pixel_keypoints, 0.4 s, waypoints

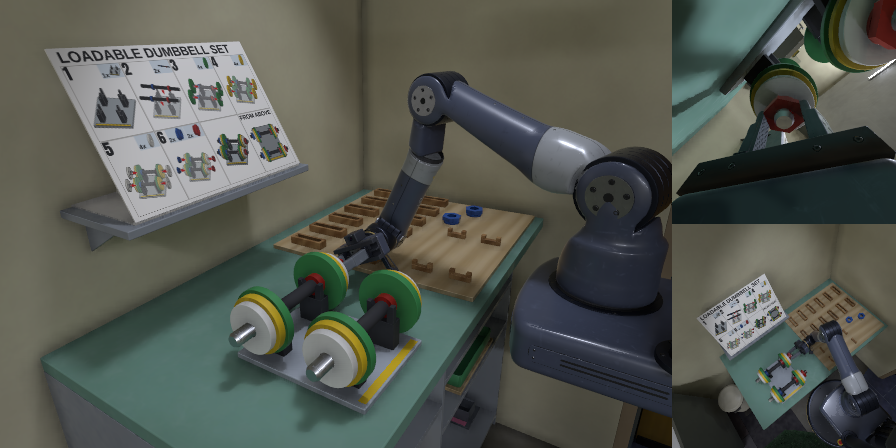R 1 90 944, -56 33 -76, 72 -26 -64, 46. Base. Camera 517, -3 -93 -37

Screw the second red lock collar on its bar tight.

R530534499495581493503550506 B500500500
